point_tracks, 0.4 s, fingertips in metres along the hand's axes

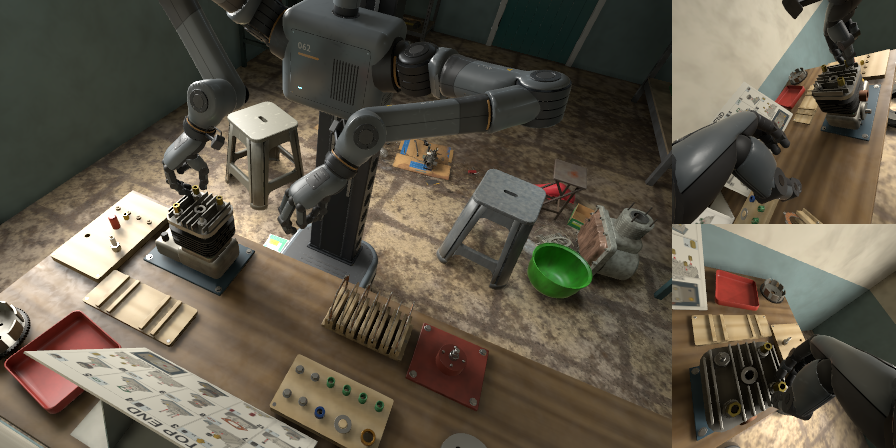R -326 -86 915, 10 64 76, -97 25 -9, 19, tips 17 30 123, 25 65 124, 6 64 124, -13 42 58. L -64 -9 817, -9 68 72, 86 -31 40, 47, tips 17 -15 124, 26 -78 125, 6 -78 125, -13 -40 66. Base. Camera 832, 9 -69 -72
0: (172.2, 144.4, 0.824)
1: (201.8, 183.6, 0.917)
2: (185.1, 187.6, 0.914)
3 thumb: (0.017, 0.030, 0.123)
4 index: (0.025, 0.065, 0.124)
5 middle: (0.006, 0.064, 0.124)
6 ring: (-0.013, 0.042, 0.058)
10: (306.0, 173.5, 0.730)
11: (318.0, 213.8, 0.830)
12: (288.7, 223.7, 0.803)
13 thumb: (0.017, -0.015, 0.124)
14 index: (0.026, -0.078, 0.125)
15 middle: (0.006, -0.078, 0.125)
16 ring: (-0.013, -0.040, 0.066)
base: (0.000, 0.000, 0.000)

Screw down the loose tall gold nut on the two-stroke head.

0: (178.2, 149.2, 0.815)
1: (198.7, 178.6, 0.927)
2: (189.0, 191.6, 0.906)
3 thumb: (0.017, 0.027, 0.123)
4 index: (0.025, 0.066, 0.125)
5 middle: (0.006, 0.065, 0.124)
6 ring: (-0.013, 0.040, 0.067)
10: (305.3, 173.1, 0.730)
11: (317.6, 213.5, 0.830)
12: (288.2, 223.5, 0.803)
13 thumb: (0.016, -0.015, 0.124)
14 index: (0.026, -0.079, 0.125)
15 middle: (0.006, -0.079, 0.125)
